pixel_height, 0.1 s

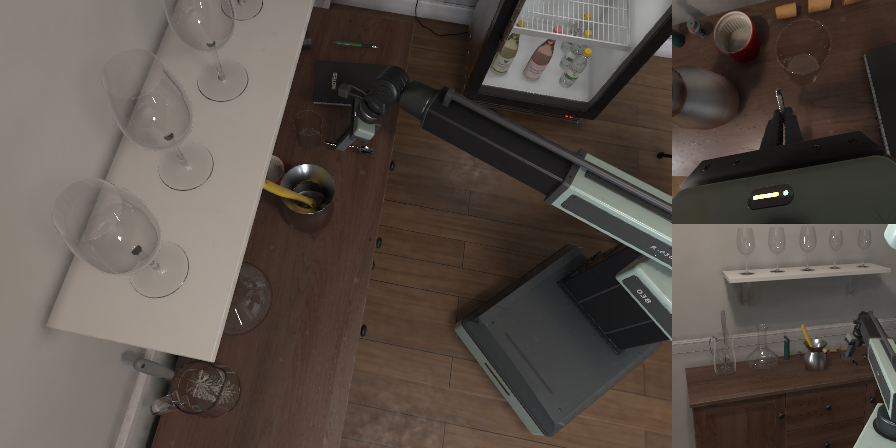R 32 1142 666, -41 91 -5, 6 8 99, 7. Camera 1222, 1 93 36, 100 -1 0

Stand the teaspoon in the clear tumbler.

R335140099499495518493
